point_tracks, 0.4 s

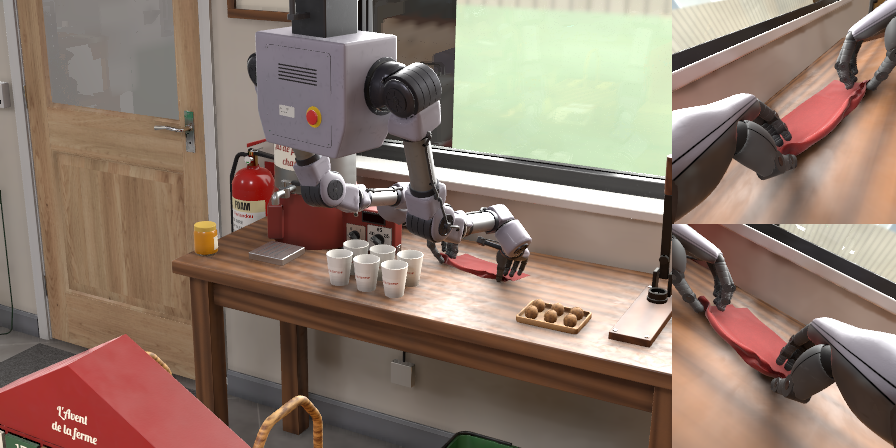R 454 137 2806, -13 80 58, 37 -50 78, 21, tips 15 29 124, 22 65 125, 5 65 125, -12 61 121, -31 63 110. L 318 94 2933, 31 93 18, -88 35 -31, 21, tips 15 -29 124, 22 -65 125, 5 -65 125, -12 -62 121, -32 -65 109. Base. Camera 1850, -1 -95 -32
0: (510.1, 238.1, 2.736)
1: (498.1, 276.8, 2.790)
2: (501.8, 268.8, 2.822)
3: (0.015, 0.029, 0.124)
4: (0.022, 0.065, 0.125)
5: (0.005, 0.065, 0.125)
6: (-0.012, 0.061, 0.121)
7: (-0.031, 0.063, 0.110)
10: (433.4, 216.5, 2.911)
11: (439.5, 258.2, 2.926)
12: (451.7, 253.0, 2.939)
13: (0.015, -0.029, 0.124)
14: (0.022, -0.065, 0.125)
15: (0.005, -0.065, 0.125)
16: (-0.012, -0.062, 0.121)
17: (-0.032, -0.065, 0.109)
base: (0.000, 0.000, 0.000)

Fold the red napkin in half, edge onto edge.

0: (510.3, 237.4, 2.737)
1: (497.6, 276.8, 2.786)
2: (501.0, 268.8, 2.820)
3: (0.015, 0.027, 0.125)
4: (0.022, 0.066, 0.125)
5: (0.005, 0.066, 0.125)
6: (-0.013, 0.065, 0.122)
7: (-0.032, 0.067, 0.109)
10: (433.8, 216.3, 2.911)
11: (438.4, 258.3, 2.924)
12: (451.4, 253.4, 2.937)
14: (0.022, -0.066, 0.125)
15: (0.005, -0.066, 0.125)
16: (-0.013, -0.066, 0.121)
17: (-0.032, -0.067, 0.109)
